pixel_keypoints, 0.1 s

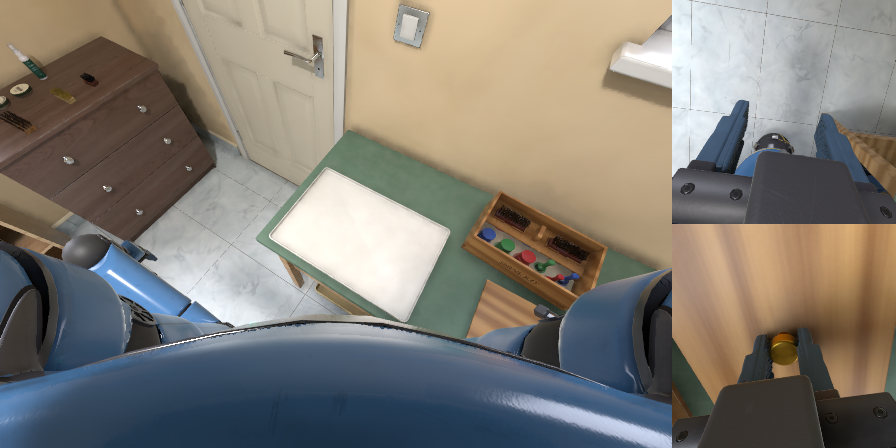R 562 325 716, 0 46 89, -53 75 -39, 27. L -550 122 725, -25 29 93, 57 -73 38, 66. Base. Camera 817, 0 -46 -89

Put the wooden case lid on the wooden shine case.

R744668468707668466705678480 L282553500 B500500500
